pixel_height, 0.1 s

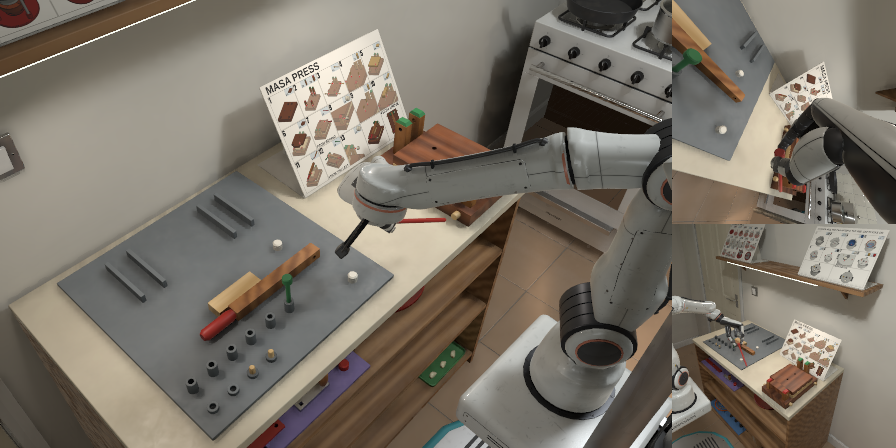R 101 871 887, 44 85 29, -56 1 83, 4, tips 24 48 176, 23 83 178, 10 64 89, -15 61 80, -31 59 72. Base. Camera 1070, 0 71 71, 100 -1 0

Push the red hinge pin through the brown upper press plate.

R391222174507491486496t503530489i505473489m500500500r500500500l501499501 B500500500
